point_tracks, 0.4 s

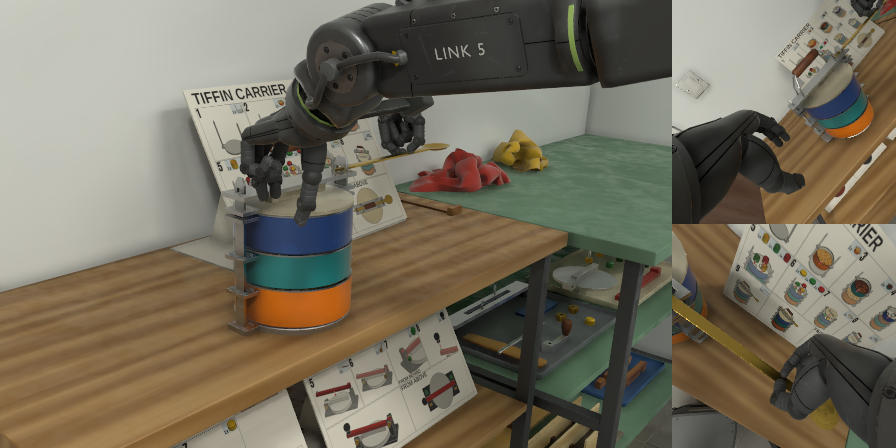R 110 -105 1144, 26 96 -2, -66 19 72, 0, tips 15 29 92, 16 46 92, 5 38 53, -9 37 47, -19 35 43. L -51 -23 745, -15 89 44, 58 43 -69, 46, tips 13 -10 105, 20 -69 105, 6 -69 105, -8 -34 56, -18 -33 50. Base. Camera 414, 3 -95 -29
0: (386.4, 78.9, 1.146)
1: (412.0, 152.7, 1.137)
2: (402.3, 156.2, 1.151)
3: (0.015, 0.029, 0.092)
4: (0.016, 0.046, 0.092)
5: (0.005, 0.038, 0.053)
6: (-0.009, 0.037, 0.047)
7: (-0.019, 0.035, 0.043)
10: (299.5, 83.2, 0.692)
11: (302.3, 214.4, 0.722)
12: (266.8, 186.9, 0.767)
13: (0.013, -0.010, 0.105)
14: (0.020, -0.069, 0.105)
15: (0.006, -0.069, 0.105)
16: (-0.008, -0.034, 0.056)
17: (-0.018, -0.033, 0.050)
base: (0.000, 0.000, 0.000)

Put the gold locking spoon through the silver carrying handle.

0: (382.8, 79.3, 1.142)
1: (408.3, 153.4, 1.132)
2: (398.8, 156.8, 1.146)
3: (0.017, 0.043, 0.081)
4: (0.017, 0.037, 0.089)
7: (-0.018, 0.035, 0.043)
10: (299.4, 83.2, 0.692)
11: (302.2, 214.4, 0.722)
12: (266.8, 186.9, 0.767)
17: (-0.017, -0.033, 0.050)
